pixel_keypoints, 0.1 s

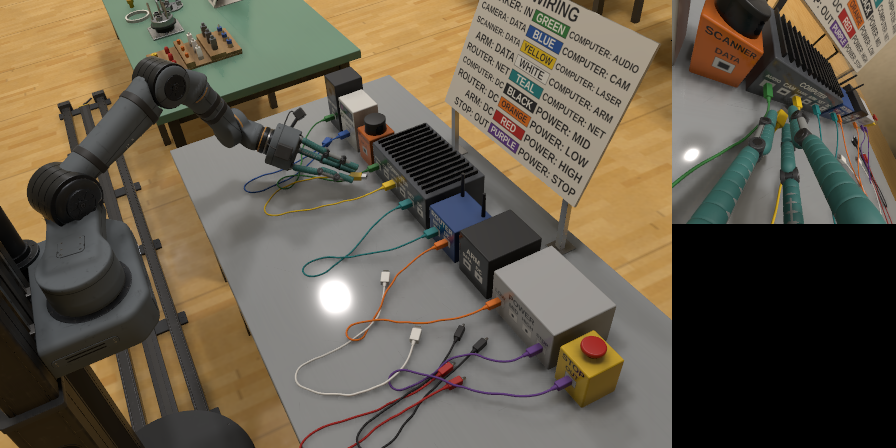R 34 -124 1474, 94 34 9, 30 -65 -70, 21. Base. Camera 963, -12 -73 -67

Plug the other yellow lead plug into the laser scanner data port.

R464397491511423496515408503 B500500500
